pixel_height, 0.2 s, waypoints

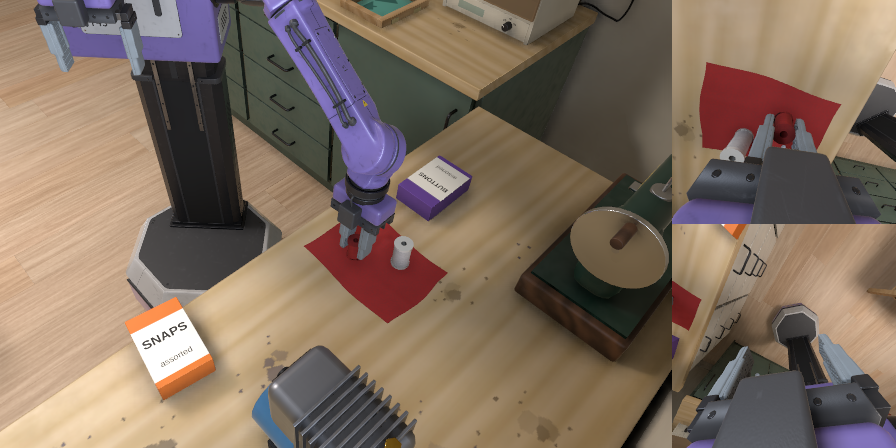R -325 441 685, 0 100 0, -100 0 2, 94. L 64 714 574, -6 100 -7, -76 0 66, 29. Camera 763, 3 75 66, 100 -4 0

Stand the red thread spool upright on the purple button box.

R100060322 L356234074500500500471
